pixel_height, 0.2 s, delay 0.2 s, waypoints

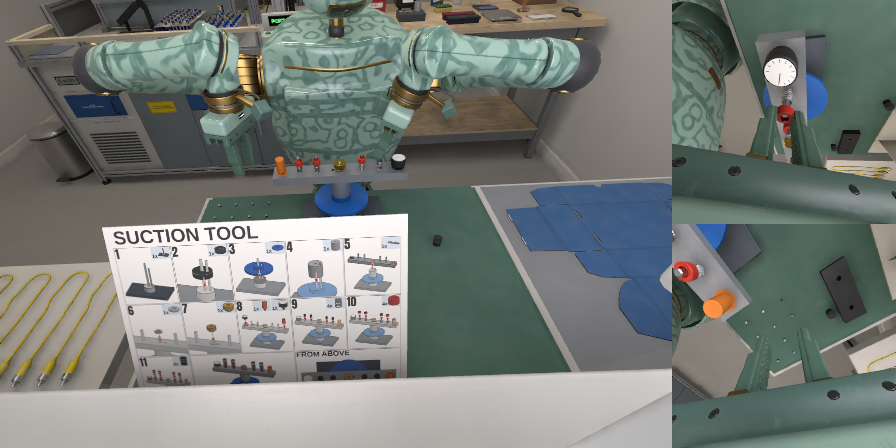R -206 366 563, -1 100 0, -32 0 -95, 30. L 79 376 613, -33 94 11, -32 0 -95, 16. Base. Camera 577, -3 70 72, 100 5 0

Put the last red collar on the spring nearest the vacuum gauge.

R243163211499500499500 L379152193500500500484 B500500500
